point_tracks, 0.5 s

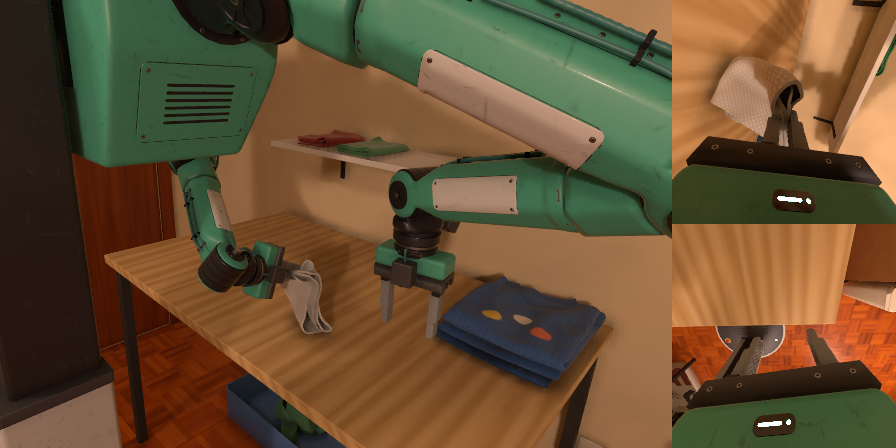R 114 153 704, -3 95 31, 83 20 -52, 66. L -97 106 1008, 54 12 83, 26 -97 -3, 12. Base. Camera 584, 4 -95 -32
0: (414.5, 249.0, 0.667)
1: (383.6, 311.7, 0.727)
2: (433.6, 329.1, 0.682)
10: (254.8, 268.5, 0.908)
11: (293.5, 263.5, 1.007)
12: (289.9, 277.2, 1.008)
base: (0.000, 0.000, 0.000)

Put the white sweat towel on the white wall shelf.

0: (414.8, 249.1, 0.667)
1: (383.8, 311.8, 0.727)
2: (433.7, 329.1, 0.682)
10: (235.3, 291.7, 0.893)
11: (278.5, 283.6, 0.989)
12: (275.6, 295.6, 0.991)
